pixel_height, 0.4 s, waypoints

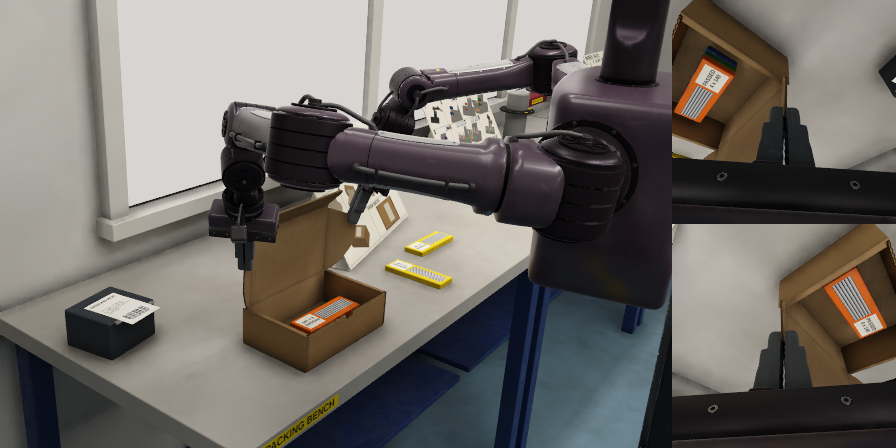R 58 542 1463, -35 93 -7, 32 4 -95, 2. L -135 543 1216, -2 94 35, -100 -4 6, 2. Base. Camera 737, 2 36 93, 100 -4 0

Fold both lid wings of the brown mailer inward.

R355219193501532504501 L256262193505469501501 B500500500
